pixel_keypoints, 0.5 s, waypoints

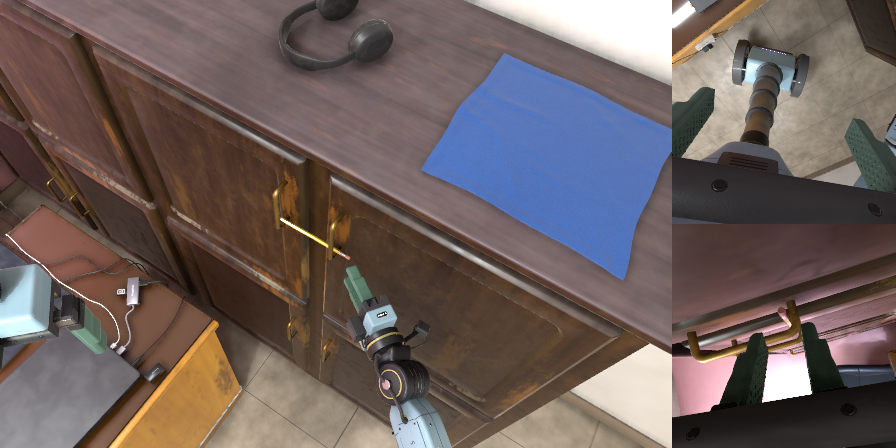R 30 101 968, -39 -78 50, -9 57 82, 29. L -290 122 496, -4 52 85, 98 -16 14, 110. Camera 2054, 4 -52 -85

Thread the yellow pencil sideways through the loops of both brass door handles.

R557710466533594432523642503 L133616499
